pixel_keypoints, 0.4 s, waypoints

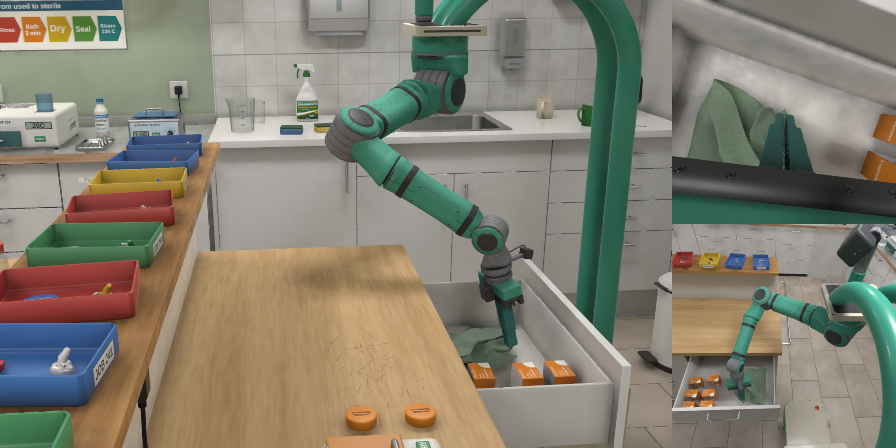R 409 272 1790, 24 91 35, 26 29 -92, 4. Camera 1507, -1 -96 -29

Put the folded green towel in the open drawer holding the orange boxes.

R665621499668682503676691500
